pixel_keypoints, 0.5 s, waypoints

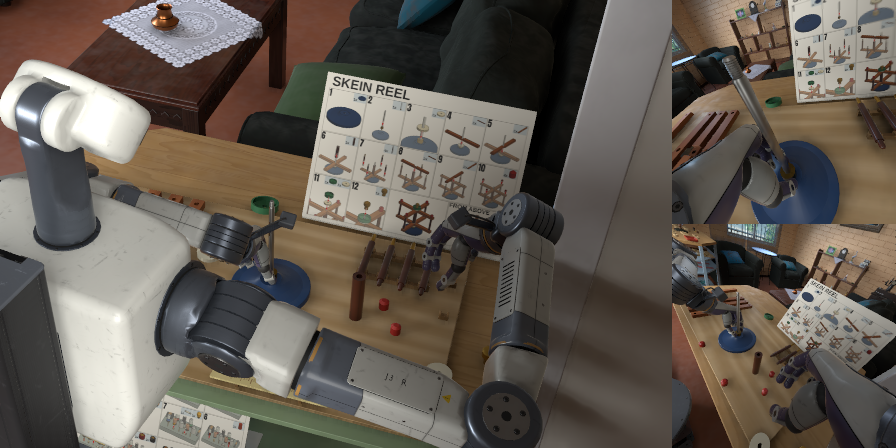R 164 79 1483, -38 76 52, -25 -63 73, 30, tips 14 24 125, 24 69 126, 7 69 125, -10 40 66, -22 39 59. L -122 86 1695, 32 68 66, 20 63 -75, 11, tips 15 -27 124, 15 -63 126, 6 -43 74, -10 -41 66, -21 -39 59. Base. Camera 1928, 6 -77 -64

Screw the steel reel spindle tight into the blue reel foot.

R634487500605589499594555501t500500500i500500500r500500500l501500500 L413487513431573503436563498t501486496i503517494m500500495r500500495l501498496 B500500500
